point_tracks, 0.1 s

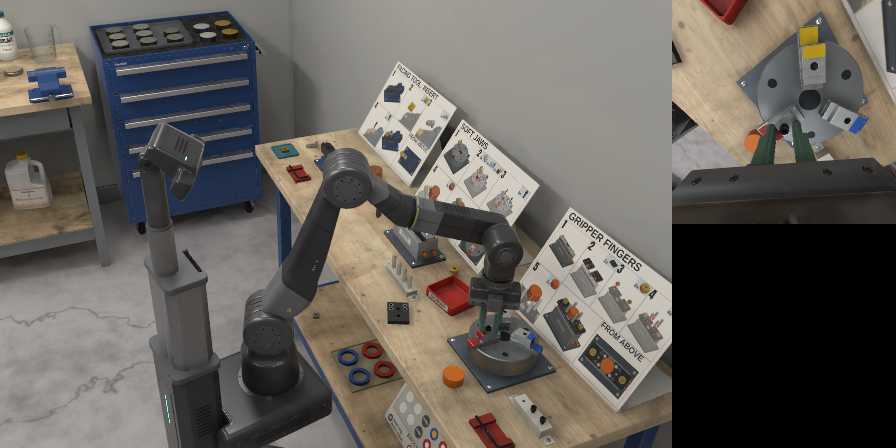R 355 236 1720, -2 83 56, 99 10 -12, 21. Base. Camera 2168, 1 -83 -56
0: (495.1, 284.1, 1.654)
1: (479.0, 323.6, 1.723)
2: (496.9, 325.8, 1.718)
base: (0.000, 0.000, 0.000)

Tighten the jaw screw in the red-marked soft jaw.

0: (495.2, 283.8, 1.654)
1: (480.4, 326.4, 1.715)
2: (495.7, 322.4, 1.727)
